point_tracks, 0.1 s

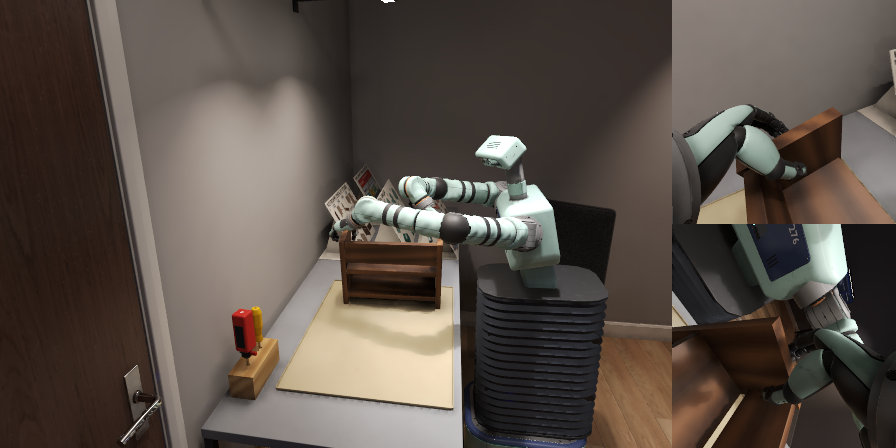R 353 53 1647, -3 100 -5, 98 2 -19, 45, tips 12 11 105, 17 68 106, 3 68 105. L 32 48 1705, 15 61 78, 98 2 -20, 45, tips 12 -11 105, 17 -68 106, 4 -68 105. Base. Camera 821, -4 -95 -31
0: (439.2, 203.5, 1.653)
1: (428.9, 238.3, 1.653)
2: (448.2, 238.9, 1.641)
3: (0.012, 0.011, 0.105)
4: (0.017, 0.068, 0.106)
5: (0.003, 0.068, 0.105)
10: (339.4, 215.5, 1.611)
11: (353.2, 236.8, 1.698)
12: (335.2, 236.4, 1.711)
13: (0.012, -0.011, 0.105)
14: (0.017, -0.068, 0.106)
15: (0.004, -0.068, 0.105)
base: (0.000, 0.000, 0.000)

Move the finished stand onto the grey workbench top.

0: (439.1, 206.4, 1.657)
1: (428.7, 241.2, 1.657)
2: (448.1, 241.7, 1.644)
3: (0.012, 0.010, 0.105)
10: (339.6, 219.0, 1.614)
11: (353.3, 240.1, 1.702)
12: (335.4, 239.6, 1.715)
13: (0.013, -0.011, 0.105)
